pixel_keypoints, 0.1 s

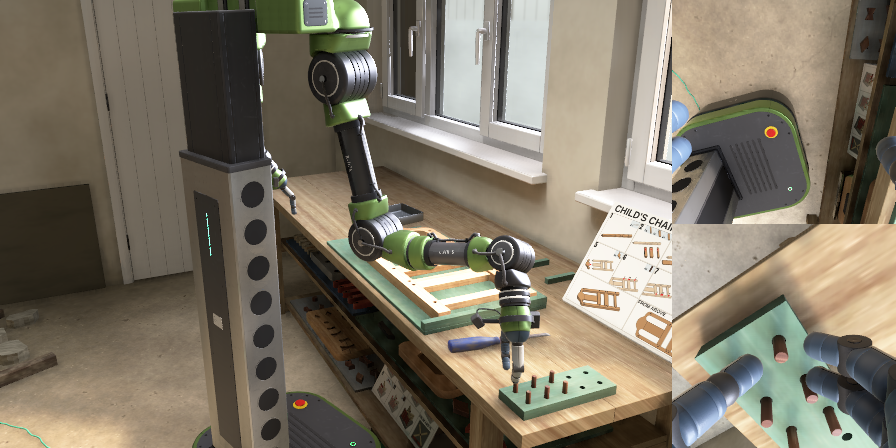R 362 297 1299, 9 91 40, 10 -40 91, 24, tips 0 -21 145, 12 20 147, -12 20 147. L -207 -39 2183, 3 95 32, 95 -13 29, 111, tips 0 65 146, 12 -63 147, -12 -63 147. Base. Camera 774, -3 -95 -32

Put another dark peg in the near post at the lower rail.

R677642501677727501674707501t500500500i500501500m500500500 L437431500t500500500i500500500m500500500 B500500500
